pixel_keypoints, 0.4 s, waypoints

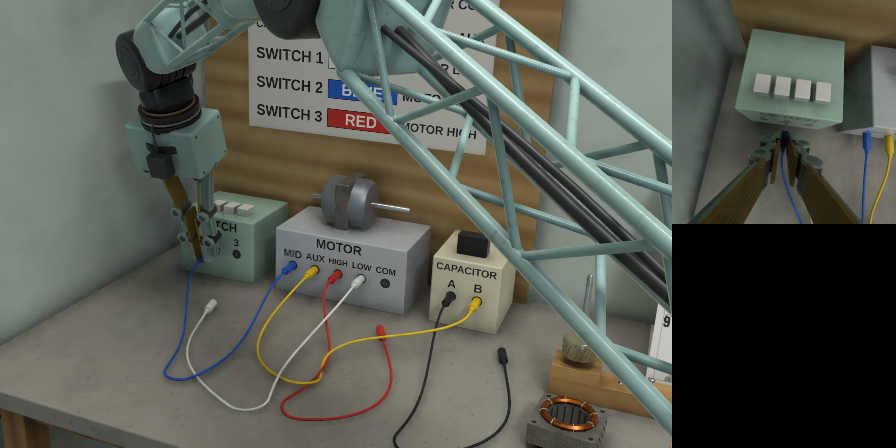R -218 37 1284, 9 81 58, 92 16 -37, 11. Camera 545, 3 -94 -34

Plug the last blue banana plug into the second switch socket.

R357437511366526509377529512
